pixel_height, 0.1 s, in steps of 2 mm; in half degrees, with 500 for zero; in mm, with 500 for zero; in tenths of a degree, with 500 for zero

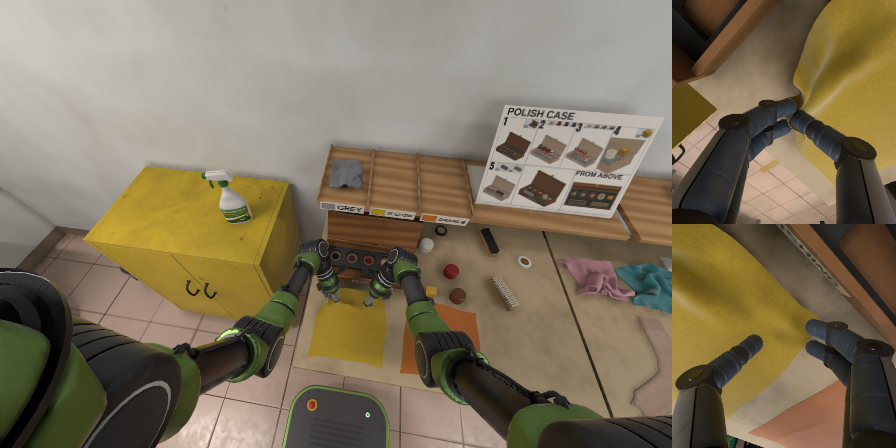R 153 975 369, 0 100 1, 80 -1 59, 41, tips 0 -30 145, 12 29 147, -12 29 147. L -27 958 385, 1 100 4, 59 2 -81, 0, tips 0 15 144, 12 3 145, -12 1 145. Base. Camera 1811, 0 80 59, 100 0 0

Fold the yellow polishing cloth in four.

R375299412499500501501t500500500i500500500m500501500 L328292426t500493498i500505498m500505498 B500500500
